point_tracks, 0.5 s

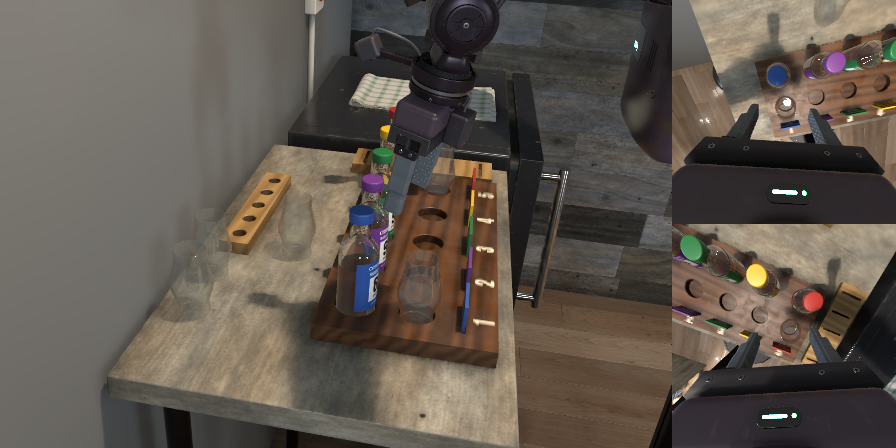R 162 -202 1103, -21 88 43, -27 -48 83, 72. L 85 -41 806, -20 81 55, 47 -41 78, 72. Base. Camera 1414, 4 -87 -49
0: (458.1, 21.0, 1.052)
1: (448.3, 106.2, 1.065)
2: (425.4, 87.4, 1.142)
10: (436.0, 93.2, 0.740)
11: (422.4, 173.7, 0.841)
12: (391.5, 202.9, 0.770)
base: (0.000, 0.000, 0.000)

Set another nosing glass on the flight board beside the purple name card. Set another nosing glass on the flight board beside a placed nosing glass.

0: (409.3, 22.3, 0.997)
1: (407.9, 112.4, 1.011)
2: (375.1, 93.4, 1.081)
10: (348.5, 84.6, 0.742)
11: (344.0, 165.4, 0.844)
12: (307.5, 194.3, 0.772)
